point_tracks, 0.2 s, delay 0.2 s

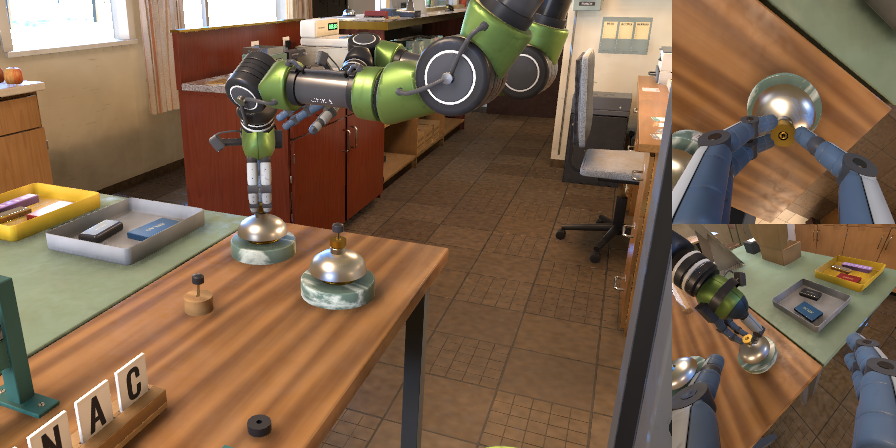R -71 -199 1263, -73 65 -20, -45 -24 86, 126, tips 0 -75 146, 12 74 147, -12 74 147. L -136 -39 1161, 0 94 33, -9 -33 94, 17, tips 0 19 144, 12 -15 146, -12 -16 145. Camera 465, 0 -94 -35
0: (343.5, 85.4, 1.286)
1: (314.7, 126.6, 1.200)
2: (285.2, 118.6, 1.326)
3: (0.000, -0.075, 0.146)
4: (0.012, 0.074, 0.147)
5: (-0.012, 0.074, 0.147)
10: (257.6, 136.4, 1.122)
11: (260.4, 198.6, 1.179)
12: (259.8, 204.7, 1.144)
13: (0.000, 0.019, 0.144)
14: (0.012, -0.015, 0.146)
15: (-0.012, -0.016, 0.145)

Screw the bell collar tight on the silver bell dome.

0: (343.5, 85.4, 1.286)
1: (314.8, 126.6, 1.200)
2: (285.2, 118.6, 1.326)
10: (258.2, 136.0, 1.120)
11: (266.0, 199.9, 1.168)
12: (255.6, 202.2, 1.155)
13: (0.000, 0.009, 0.141)
14: (0.012, -0.008, 0.143)
15: (-0.012, -0.009, 0.143)
